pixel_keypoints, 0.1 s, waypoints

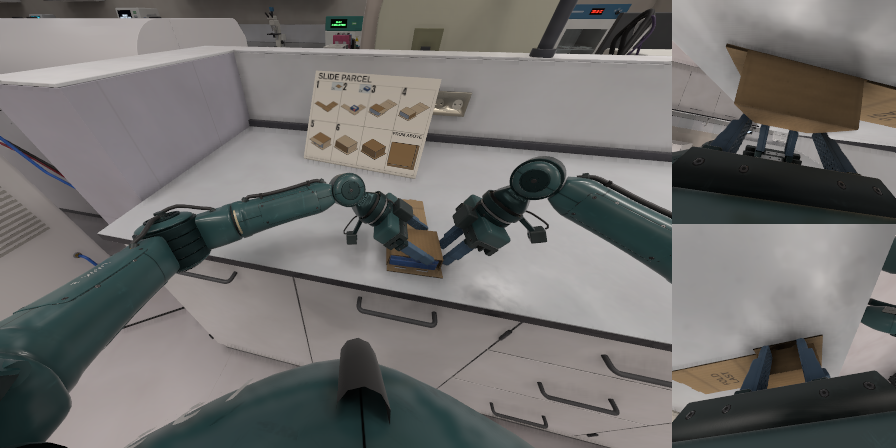R 239 60 492, -37 64 68, -17 67 -72, 36. L 190 40 485, 82 50 27, 17 -67 72, 83. Base. Camera 1302, 0 -74 -68

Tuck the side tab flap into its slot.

R650486504603527503608555503 L544484501583504498589553508 B500500500
